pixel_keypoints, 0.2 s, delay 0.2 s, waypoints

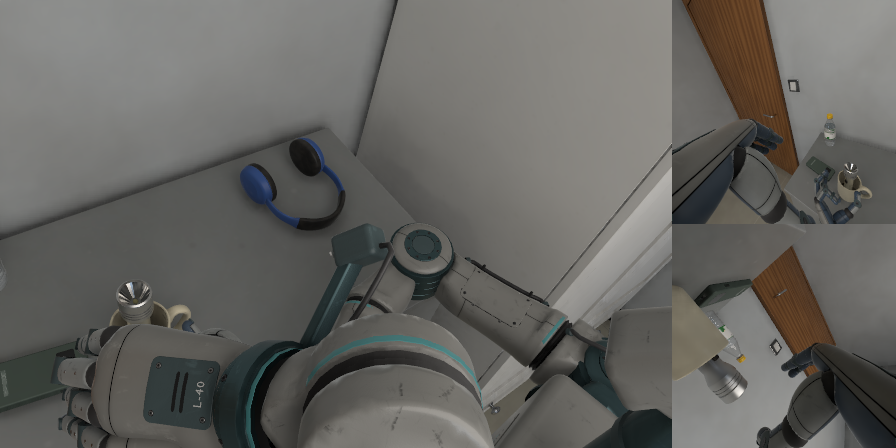R -219 141 687, -34 -92 21, -88 24 -41, 79, tips 15 1 122, 24 94 122, 7 94 123, -9 31 78, -18 33 69. L -121 98 415, -23 22 95, 97 14 20, 93, tips 15 10 122, 21 -103 119, 4 -105 123, -13 -106 119, -28 -102 98. Camera 1781, 17 -63 -76

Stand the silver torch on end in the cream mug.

R347838469361661473270704468t500500500i500499500m500501500r500499499l501500501 L321705501
